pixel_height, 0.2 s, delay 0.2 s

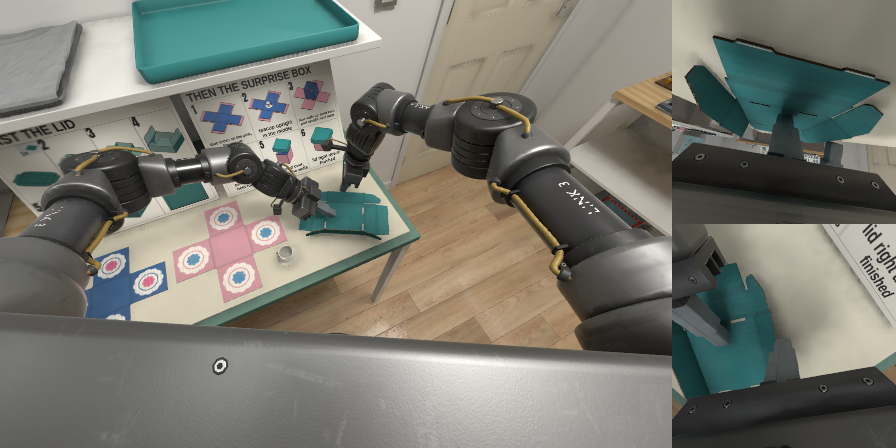R 23 596 497, -24 97 3, 6 -2 100, 0. L -15 612 411, 72 70 -3, 5 -1 100, 0. Base. Head 3 59. Camera 635, 0 85 52, 100 0 0

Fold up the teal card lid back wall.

R342186022498500500500 L330214014499500502500 B500500500 E499500
